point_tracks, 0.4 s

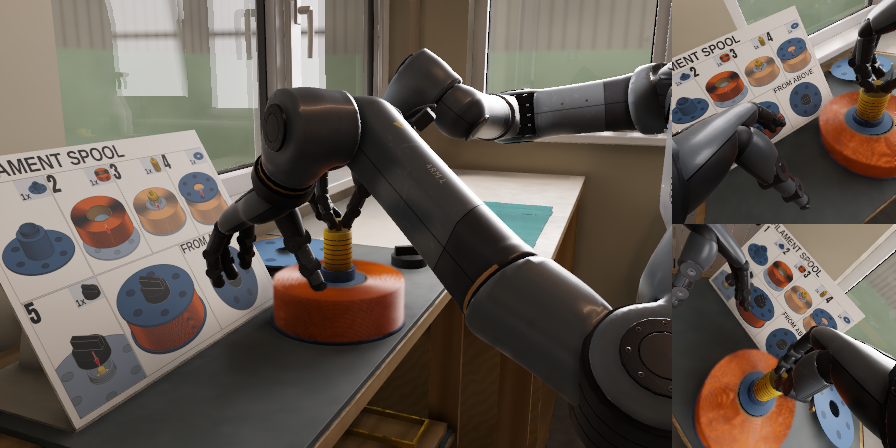R 4 -8 895, -6 96 26, -100 -7 3, 4, tips 17 36 123, 24 54 124, 6 59 124, -13 52 120. L -72 57 747, 17 86 47, 84 12 -53, 96, tips 17 13 122, 29 -104 124, 6 -107 125, -18 -107 121. Camera 361, -1 -97 -23
0: (342.9, 132.3, 0.864)
1: (346.3, 217.9, 0.894)
2: (329.2, 216.8, 0.895)
3: (0.017, 0.036, 0.123)
4: (0.024, 0.054, 0.124)
5: (0.006, 0.059, 0.124)
6: (-0.013, 0.052, 0.120)
10: (249.7, 179.9, 0.690)
11: (314.2, 279.2, 0.717)
12: (236.5, 263.3, 0.778)
13: (0.017, 0.013, 0.122)
14: (0.029, -0.104, 0.124)
15: (0.006, -0.107, 0.125)
16: (-0.018, -0.107, 0.121)

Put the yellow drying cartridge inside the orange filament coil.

0: (342.6, 136.1, 0.865)
1: (344.5, 221.4, 0.896)
2: (330.4, 220.4, 0.896)
3: (0.018, 0.046, 0.120)
4: (0.024, 0.049, 0.123)
5: (0.006, 0.053, 0.122)
10: (249.7, 179.9, 0.690)
11: (314.0, 279.2, 0.717)
12: (236.6, 263.4, 0.778)
14: (0.029, -0.106, 0.123)
